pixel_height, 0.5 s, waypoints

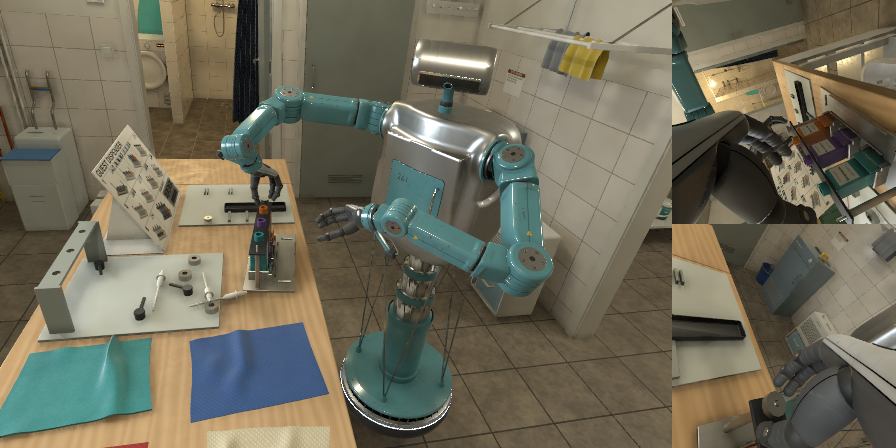R -175 593 1172, 0 100 0, 68 0 73, 40, tips 15 19 124, 24 74 125, 6 74 125. L 8 540 913, -88 47 -3, 5 2 -100, 59, tips 15 -10 125, 24 -84 126, 7 -84 126. Base. Camera 740, 4 49 87, 100 -8 0

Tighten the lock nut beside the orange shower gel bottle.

R264197147500501500489t500506500i500493500m500494500 L321229200500500500501t500500500i500500500m500500500 B500500500
